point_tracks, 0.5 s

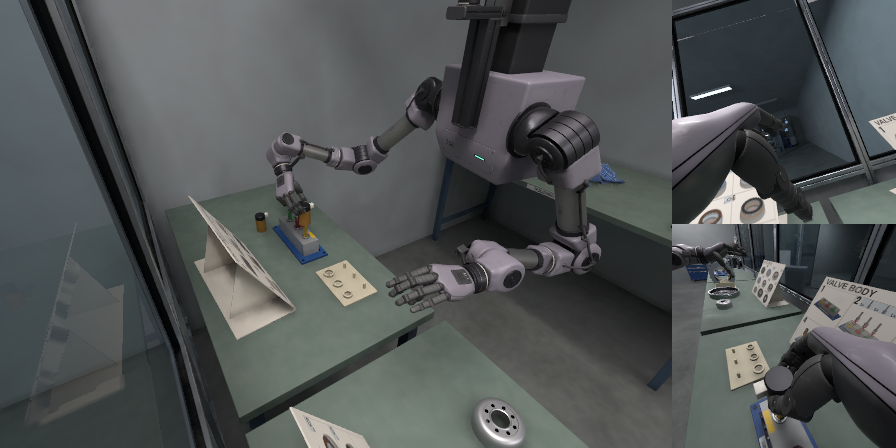R -116 -58 1188, 53 77 36, -21 53 -82, 33, tips 14 21 124, 22 69 125, 5 69 125, -12 43 56, -28 40 51. L 143 149 703, -82 52 26, 50 40 77, 96, tips 15 12 123, 26 -105 124, 5 -106 125, -16 -106 122, -40 -102 103. Base. Camera 786, 0 -84 -54
0: (282.6, 179.1, 1.145)
1: (304.5, 203.1, 1.210)
2: (300.1, 210.5, 1.166)
3: (0.014, 0.021, 0.124)
4: (0.022, 0.069, 0.125)
5: (0.005, 0.069, 0.125)
6: (-0.012, 0.043, 0.056)
7: (-0.028, 0.040, 0.051)
10: (454.6, 266.2, 0.672)
11: (411.6, 300.1, 0.748)
12: (392.8, 287.1, 0.658)
13: (0.015, 0.012, 0.123)
14: (0.026, -0.105, 0.124)
15: (0.005, -0.106, 0.125)
16: (-0.016, -0.106, 0.122)
17: (-0.040, -0.102, 0.103)
base: (0.000, 0.000, 0.000)

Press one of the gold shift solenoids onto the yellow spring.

0: (281.7, 186.0, 1.159)
1: (303.7, 209.7, 1.216)
2: (300.8, 215.1, 1.184)
3: (0.018, 0.049, 0.116)
4: (0.022, 0.055, 0.121)
5: (0.005, 0.055, 0.120)
7: (-0.027, 0.040, 0.052)
10: (454.5, 266.2, 0.672)
11: (411.5, 300.1, 0.748)
12: (392.7, 287.1, 0.658)
